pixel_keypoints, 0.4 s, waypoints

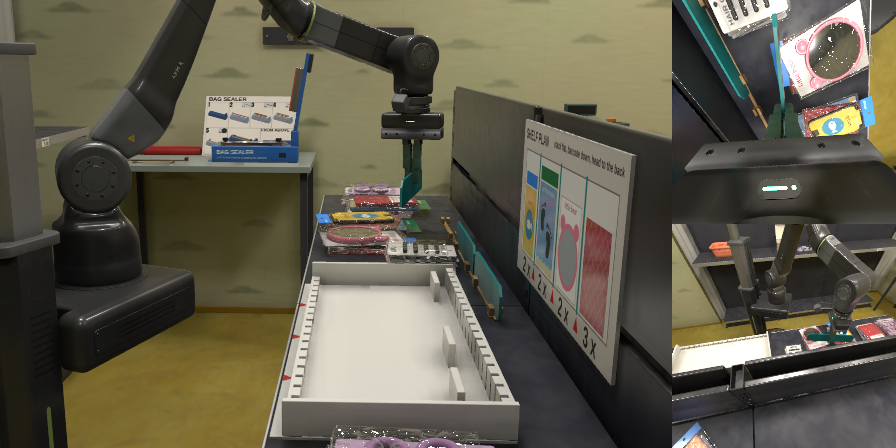R 145 -90 1401, 1 98 22, -96 -5 27, 3. Base. Camera 342, 0 -98 -22

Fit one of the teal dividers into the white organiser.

R566342408571447404557445414 B500500500
